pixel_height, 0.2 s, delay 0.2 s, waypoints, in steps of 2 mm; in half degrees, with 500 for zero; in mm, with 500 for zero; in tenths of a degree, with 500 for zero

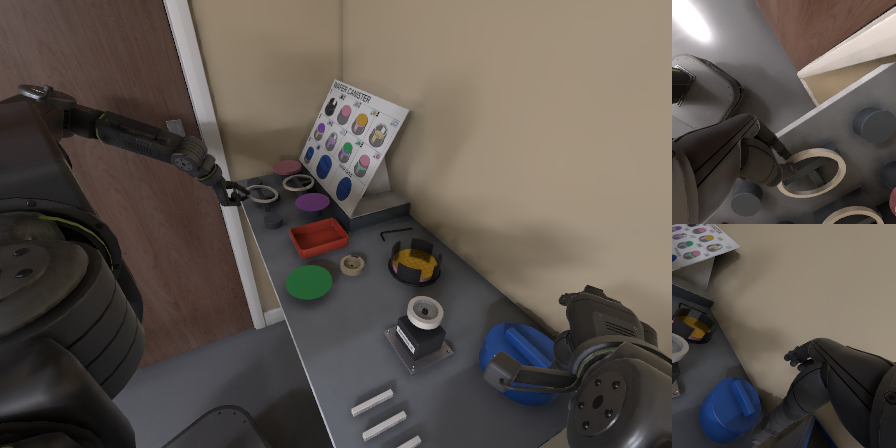R 253 311 201, 23 91 35, 50 -42 76, 81, tips 13 -10 103, 18 89 104, 3 90 105, -11 90 102, -24 88 86. L -275 454 782, 75 42 50, 35 -91 24, 0, tips 13 -31 104, 14 -45 105, 6 -37 59, -8 -33 52, -18 -33 48. Base. Camera 1352, -1 58 81, 100 1 0

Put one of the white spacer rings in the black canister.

R561339520500500499500t500500500i500500500r500500500l500500500 L242172489501499500501t501493498i501506498m500500495r500500497l500500497 B500500501
